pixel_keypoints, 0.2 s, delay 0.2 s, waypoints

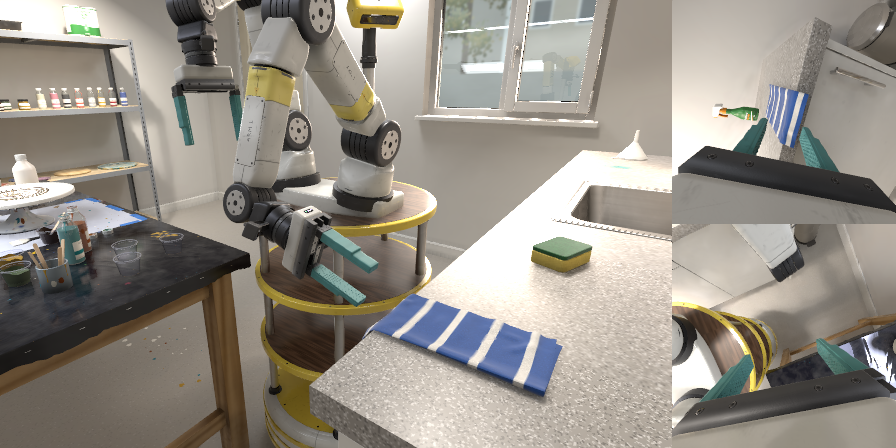R -261 -189 851, 13 97 20, -73 23 -64, 108. L 40 89 605, 75 49 -44, -24 83 50, 56. Camera 1224, -1 -94 -33

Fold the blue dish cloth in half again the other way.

R370283500405366497353372502 L467540515518619505527565514
